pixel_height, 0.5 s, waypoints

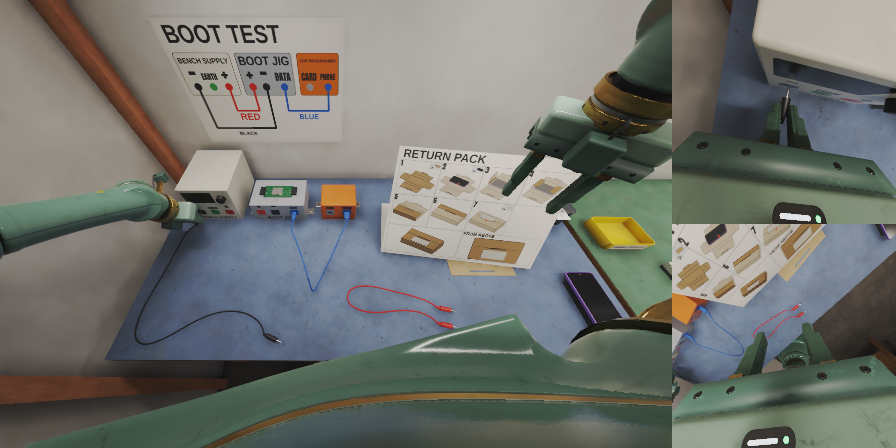R 292 248 225, 0 100 0, 82 0 -57, 50. L -426 552 401, -1 91 41, 100 1 0, 10. Base. Head -13 55. Camera 602, 0 82 57, 100 0 0

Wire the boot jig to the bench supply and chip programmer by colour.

R532194353 L196217050500500500490 B500500500
